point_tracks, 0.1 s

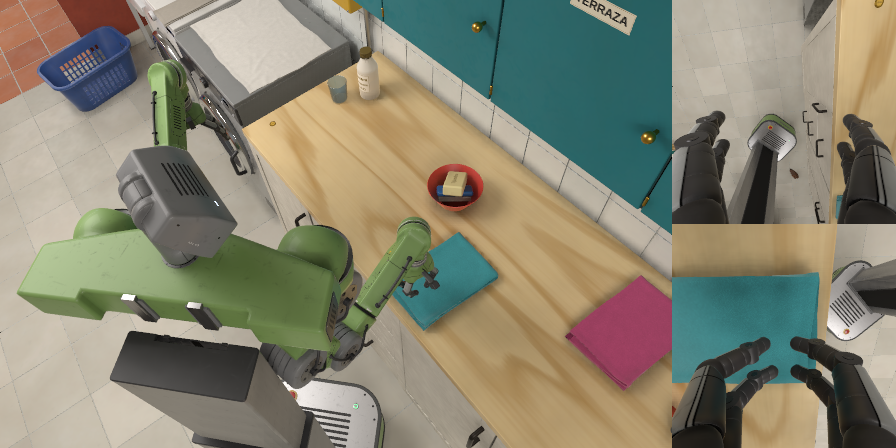R 220 166 1447, 15 54 83, -82 54 -21, 21, tips 18 -22 146, 18 15 145, -18 15 145, -18 -15 145. L -397 -238 1555, 14 55 82, 89 -44 14, 126, tips 18 74 147, 18 -74 147, -18 -74 147, -18 74 147. Camera 1395, -14 -55 -83
0: (414.1, 262.3, 1.348)
1: (420.9, 279.0, 1.451)
2: (409.2, 287.4, 1.443)
3: (0.018, -0.022, 0.146)
4: (0.018, 0.015, 0.145)
5: (-0.018, 0.015, 0.145)
6: (-0.018, -0.015, 0.145)
10: (185.4, 113.2, 1.456)
11: (223.3, 132.2, 1.565)
12: (177.6, 152.8, 1.544)
13: (0.018, 0.074, 0.147)
14: (0.018, -0.074, 0.147)
15: (-0.018, -0.074, 0.147)
16: (-0.018, 0.074, 0.147)

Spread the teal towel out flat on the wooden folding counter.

0: (415.3, 261.6, 1.349)
1: (421.9, 278.5, 1.452)
2: (410.4, 286.6, 1.444)
3: (0.018, -0.021, 0.146)
4: (0.018, 0.014, 0.145)
10: (185.6, 113.1, 1.456)
11: (223.4, 132.1, 1.565)
12: (177.7, 152.7, 1.544)
